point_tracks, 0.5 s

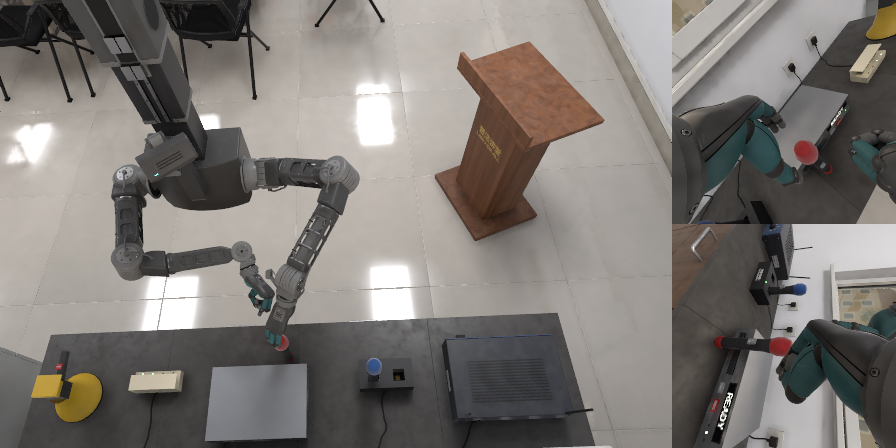R -264 308 1549, -22 95 20, 92 27 -29, 0, tips 21 44 80, 18 46 124, 6 44 74, -10 40 66. L -182 336 1447, 5 49 87, 43 -80 43, 76, tips 15 -1 125, 21 -92 126, 4 -92 125, -12 -93 122. Base. Camera 1716, -6 -50 -87
0: (265.2, 279.8, 1.525)
1: (256.1, 311.1, 1.552)
2: (261.1, 313.0, 1.546)
3: (0.021, 0.044, 0.080)
4: (0.018, 0.046, 0.124)
5: (0.006, 0.044, 0.074)
6: (-0.010, 0.040, 0.066)
10: (272.5, 315.3, 1.342)
11: (285.7, 313.9, 1.467)
12: (271.5, 340.5, 1.426)
13: (0.015, -0.001, 0.125)
14: (0.021, -0.092, 0.126)
15: (0.004, -0.092, 0.125)
16: (-0.012, -0.093, 0.122)
base: (0.000, 0.000, 0.000)

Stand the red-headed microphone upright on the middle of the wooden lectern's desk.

0: (275.9, 273.0, 1.593)
1: (269.2, 306.2, 1.593)
2: (274.7, 306.9, 1.592)
3: (0.021, 0.044, 0.081)
4: (0.017, 0.048, 0.125)
5: (0.006, 0.043, 0.075)
10: (267.6, 322.1, 1.349)
11: (281.4, 320.4, 1.474)
12: (266.1, 346.5, 1.433)
16: (-0.013, -0.094, 0.122)
